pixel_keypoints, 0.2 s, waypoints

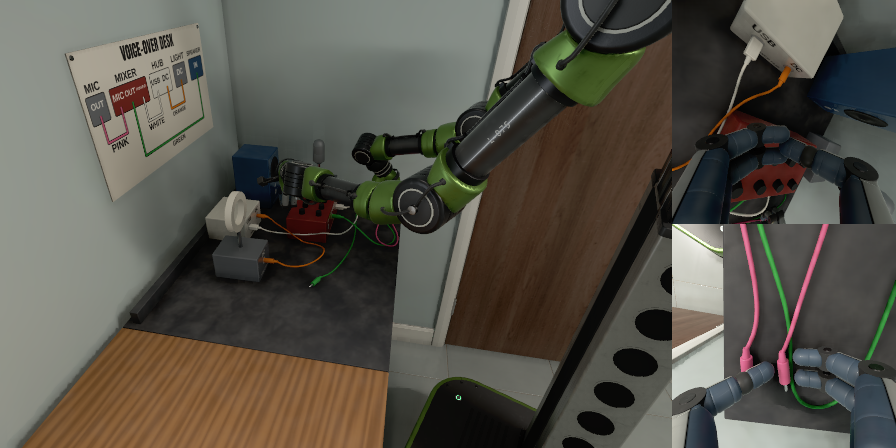R 158 -46 1343, -2 82 57, -100 3 -9, 18, tips 0 -18 129, 12 17 130, -12 17 131. L -147 -78 1149, -22 40 89, -22 -91 36, 0, tips 0 4 129, 12 -4 130, -12 -3 130. Base. Camera 688, 2 -84 -54

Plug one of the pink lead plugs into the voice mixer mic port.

R549432500550479500542479501t500504500i500495500m500495500 L453427500t500499499i500501499m500501500 B500500500
